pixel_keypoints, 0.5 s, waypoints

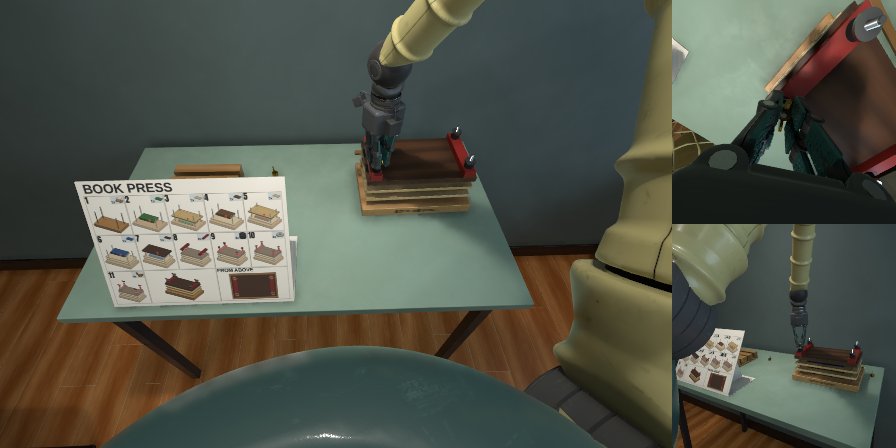R 105 -168 810, 0 62 79, 87 -38 30, 14. Head -14 52. Camera 722, 0 -62 -78

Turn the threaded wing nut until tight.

R546335500537400504544398495
